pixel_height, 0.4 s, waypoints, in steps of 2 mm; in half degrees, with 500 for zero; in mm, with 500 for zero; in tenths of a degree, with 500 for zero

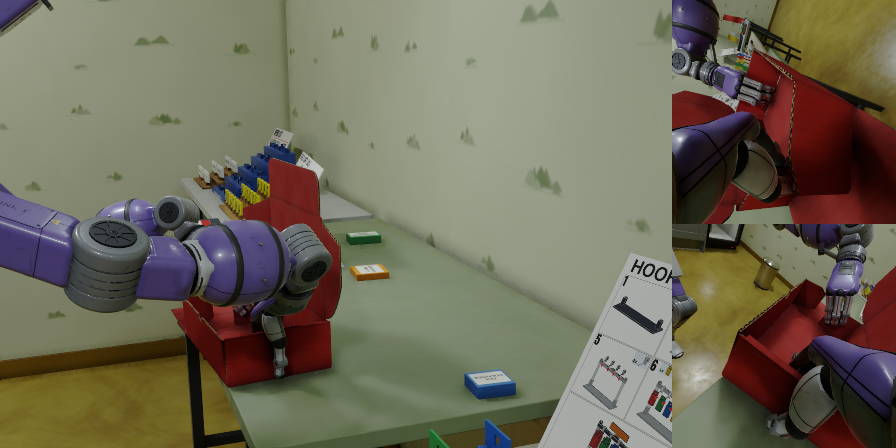R -115 486 1201, 2 100 -5, -47 5 88, 36, tips 15 21 124, 21 72 125, 4 72 125, -13 72 122. L -188 468 1440, 51 84 19, -35 0 94, 0, tips 15 -36 124, 21 -50 125, 4 -51 123, -13 -49 122. Base. Camera 1305, -1 21 98, 100 3 0

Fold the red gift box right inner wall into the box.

R272365409512500506494t500506500i500501500m500500500r500496500 L242309417500500500500t504486496i499506497m500500500r501505497
